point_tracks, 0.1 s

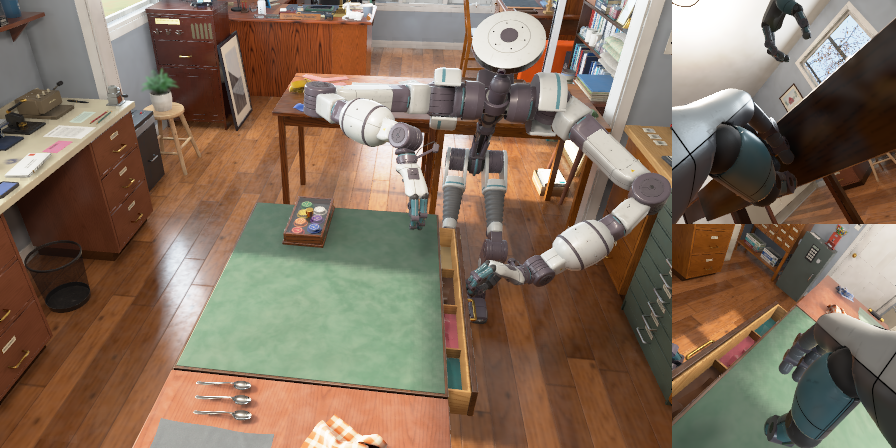R 245 -19 1641, 0 87 50, 7 50 -87, 59, tips 21 18 153, 30 98 154, 6 98 155. L 448 217 1738, -78 62 3, 50 59 63, 11, tips 21 -43 153, 30 -75 155, 6 -74 155. Base. Camera 1849, 0 -84 -55
0: (416.6, 182.2, 1.581)
1: (411.2, 211.0, 1.675)
2: (416.2, 223.4, 1.607)
3: (0.021, 0.018, 0.153)
4: (0.030, 0.098, 0.154)
5: (0.006, 0.098, 0.155)
10: (499.6, 266.4, 1.734)
11: (472.4, 291.3, 1.748)
12: (469.2, 286.4, 1.728)
13: (0.021, -0.043, 0.153)
14: (0.030, -0.075, 0.155)
15: (0.006, -0.074, 0.155)
base: (0.000, 0.000, 0.000)

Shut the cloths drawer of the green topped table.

0: (416.4, 182.3, 1.581)
1: (411.1, 211.1, 1.675)
2: (416.1, 223.5, 1.607)
10: (492.6, 265.6, 1.737)
11: (465.6, 290.6, 1.751)
12: (462.2, 285.5, 1.731)
14: (0.030, -0.077, 0.156)
15: (0.006, -0.073, 0.155)
